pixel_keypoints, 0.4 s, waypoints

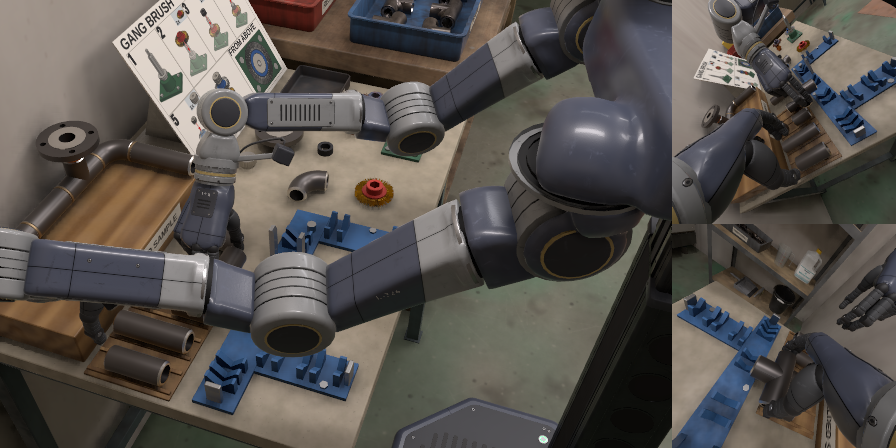R -168 68 1063, 8 72 69, -32 67 -67, 88, tips 15 -4 124, 23 100 125, 6 97 125, -10 43 56, -22 42 51. L -288 117 912, -2 72 70, -32 66 -69, 56, tips 15 -12 125, 23 -82 125, 6 -82 125, -10 -40 66, -22 -39 59. Base. Camera 880, 2 -72 -69

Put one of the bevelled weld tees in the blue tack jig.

R382515464411568463384637469t501537499i499478502m499483499r500500500l501499500 L260537500t500500500i500500500m500500500r500500500l500500500
